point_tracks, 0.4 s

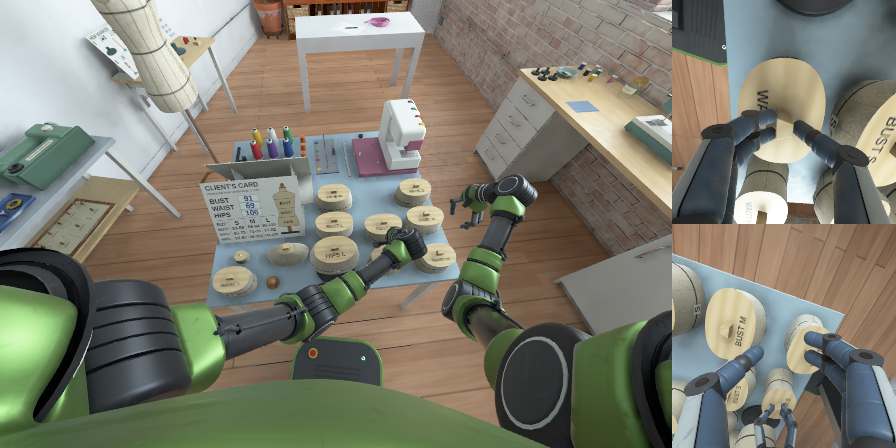R 459 -23 854, 0 53 85, 50 73 -46, 44, tips 0 -31 146, 12 30 147, -12 30 147. L 210 117 902, 0 52 85, -15 -84 52, 16, tips 0 18 145, 12 -16 147, -12 -15 147. Base. Camera 926, 0 -53 -85
0: (475.0, 196.8, 0.752)
1: (452.1, 210.8, 0.869)
2: (464.9, 223.3, 0.839)
3: (0.000, -0.031, 0.146)
4: (0.012, 0.030, 0.147)
5: (-0.012, 0.030, 0.147)
10: (395.3, 238.4, 0.799)
11: (387.2, 248.6, 0.911)
12: (389.7, 256.9, 0.892)
13: (0.000, 0.018, 0.145)
14: (0.012, -0.016, 0.147)
15: (-0.012, -0.015, 0.147)
base: (0.000, 0.000, 0.000)

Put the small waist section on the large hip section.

0: (475.0, 196.8, 0.752)
1: (452.0, 210.8, 0.869)
2: (465.0, 223.3, 0.839)
3: (0.000, -0.032, 0.146)
10: (395.4, 238.1, 0.797)
11: (387.8, 250.1, 0.905)
12: (389.2, 254.7, 0.894)
13: (0.000, -0.011, 0.130)
14: (0.012, 0.006, 0.136)
15: (-0.012, 0.007, 0.136)
